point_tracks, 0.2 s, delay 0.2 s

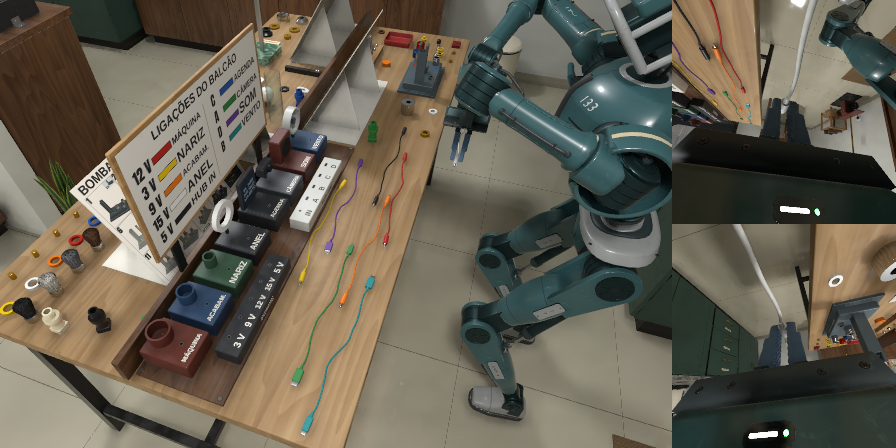R 430 -408 1401, 19 16 97, -95 -24 22, 10. L 318 -177 1182, -20 96 20, 94 24 -23, 10. Base. Camera 886, 0 -68 -73
0: (477.7, 73.4, 1.284)
1: (478.0, 92.9, 1.397)
2: (468.2, 91.3, 1.404)
10: (468.0, 109.7, 1.158)
11: (461.9, 157.0, 1.178)
12: (450.4, 154.5, 1.185)
base: (0.000, 0.000, 0.000)

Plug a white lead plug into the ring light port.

0: (477.7, 73.4, 1.284)
1: (476.4, 92.7, 1.398)
2: (469.8, 91.5, 1.403)
10: (467.9, 109.6, 1.157)
11: (460.0, 156.6, 1.179)
12: (452.2, 154.9, 1.184)
base: (0.020, 0.063, 0.000)
